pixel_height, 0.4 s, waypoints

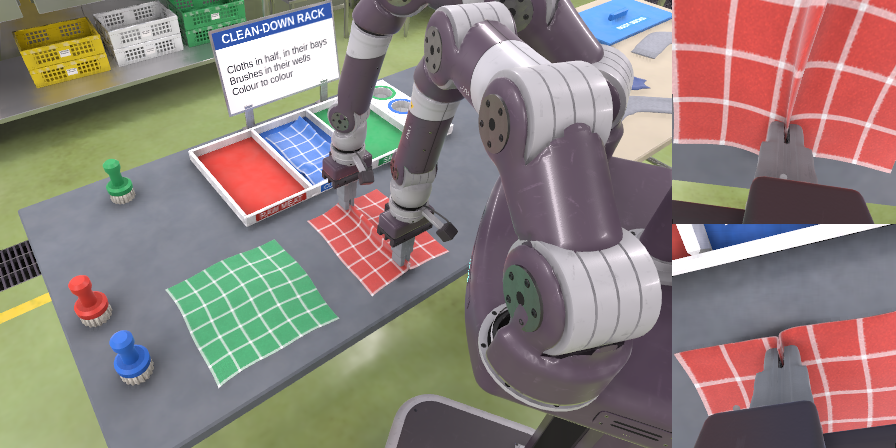R 27 730 818, 0 100 0, 83 0 56, 3. L 133 731 657, 0 100 0, 83 0 56, 2. Base. Camera 758, 0 70 72, 100 -1 0

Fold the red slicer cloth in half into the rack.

R345191056500500500502 L402245056500500500501 B500500500
